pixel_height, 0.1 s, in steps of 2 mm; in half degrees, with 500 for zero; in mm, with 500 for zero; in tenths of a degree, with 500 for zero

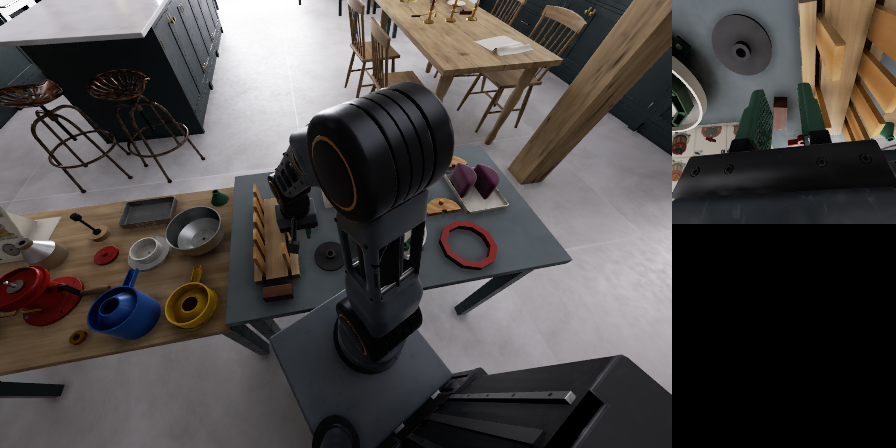R -97 574 373, 1 100 0, -97 1 -23, 28. Base. Camera 1522, 0 82 57, 100 0 0

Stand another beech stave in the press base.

R287238467499503501500
